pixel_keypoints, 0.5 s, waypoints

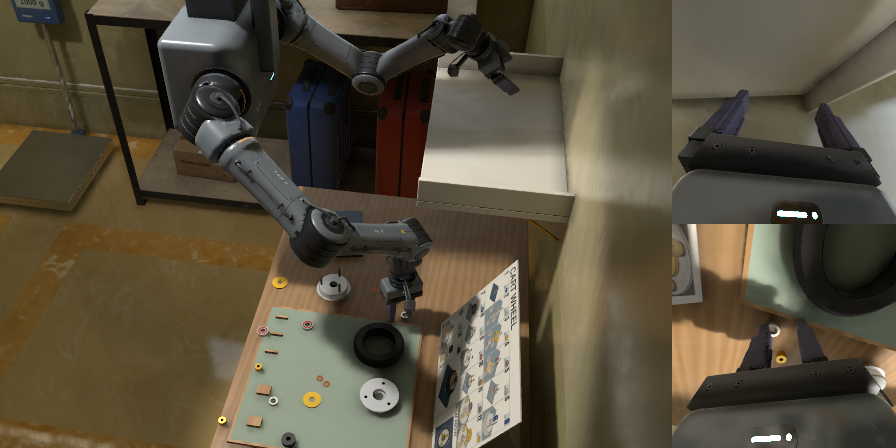R 162 226 1840, 1 72 69, -95 23 -22, 37. L 441 -383 1841, 66 32 68, -5 -88 47, 94. Base. Camera 1459, -2 -73 -69

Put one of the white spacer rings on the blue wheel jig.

R568580510576622510556631510 L646241500 B500500500
